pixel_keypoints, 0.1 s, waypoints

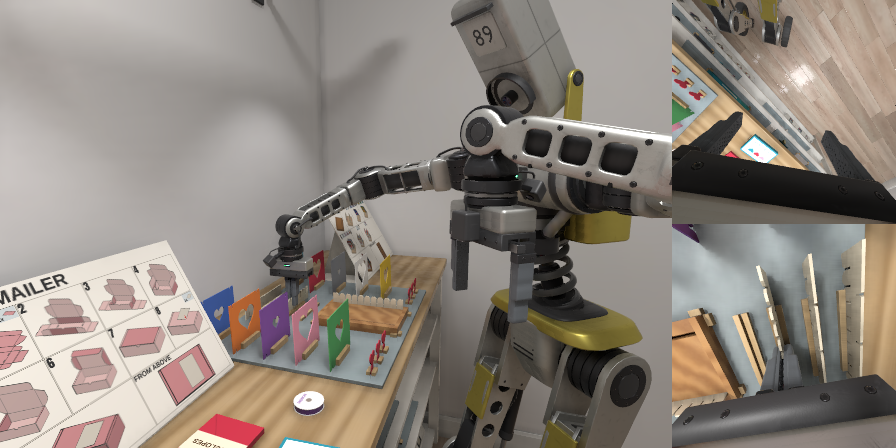R -119 212 1127, 2 98 17, -94 -4 35, 3. L 196 93 533, 2 98 17, 27 16 -95, 110. Base. Camera 441, -2 -98 -17

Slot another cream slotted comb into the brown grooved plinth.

R454546499459609500454609498 L653469498682633500620583499 B500500500
